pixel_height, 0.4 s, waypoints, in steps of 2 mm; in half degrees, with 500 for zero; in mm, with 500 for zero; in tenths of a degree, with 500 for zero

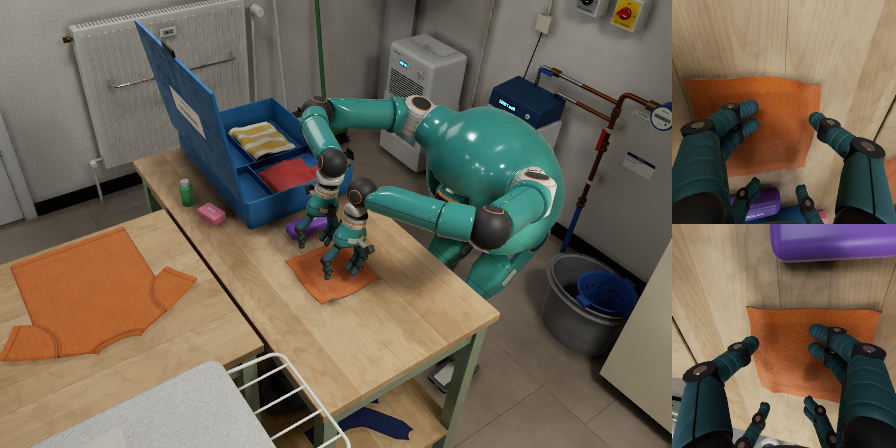R -14 1060 1190, -18 97 -14, 81 22 54, 55, tips 0 -37 146, 12 36 147, -12 35 147. L 55 1063 1082, -17 98 -13, -81 -21 -55, 56, tips 0 37 146, 12 -36 147, -12 -36 147. Base. Camera 1925, 3 64 77, 100 -4 0

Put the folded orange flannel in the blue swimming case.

R328230440515500480502t500500500i500501500m500501500 L354258439515500479502t500501500i500498500m500499500 B500500500
